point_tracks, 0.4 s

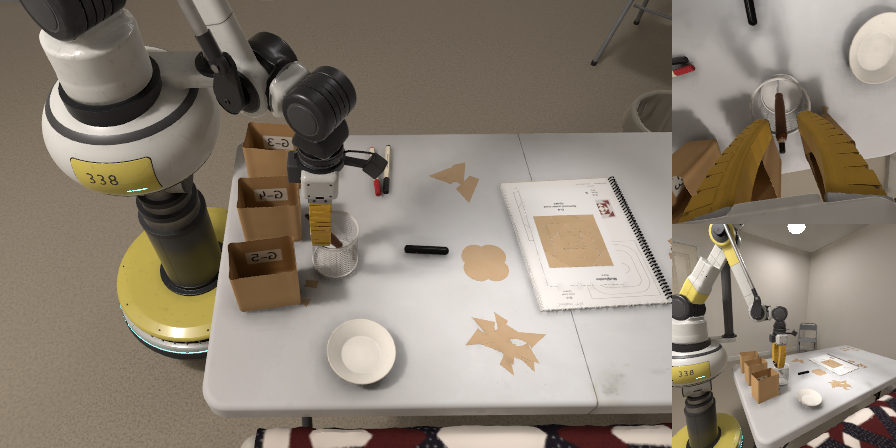R -23 4 868, -1 60 80, -2 80 -60, 36. Camera 806, -1 -59 -80
0: (320.1, 177.2, 0.771)
1: (321.5, 212.1, 0.884)
2: (320.4, 239.6, 0.851)

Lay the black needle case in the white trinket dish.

0: (320.7, 169.5, 0.757)
1: (322.7, 204.1, 0.872)
2: (321.4, 235.0, 0.836)
